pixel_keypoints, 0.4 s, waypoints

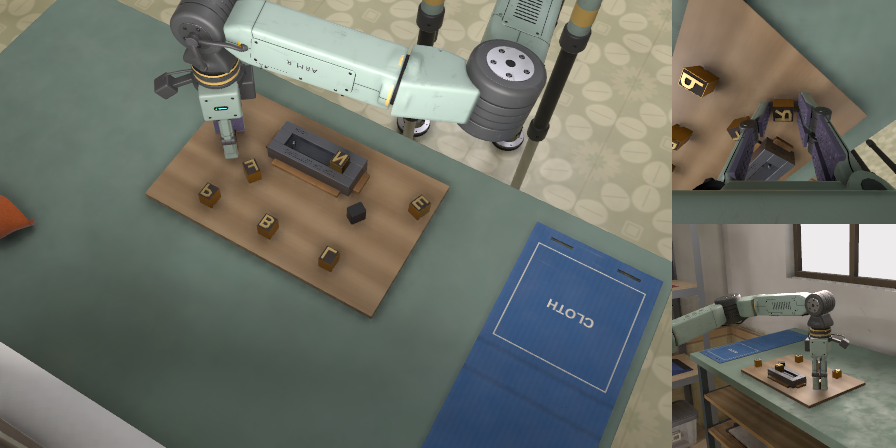R -159 -132 1087, -1 48 88, -13 -87 47, 36. Camera 926, 1 -48 -88

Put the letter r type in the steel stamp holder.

R383290500395383504393352496
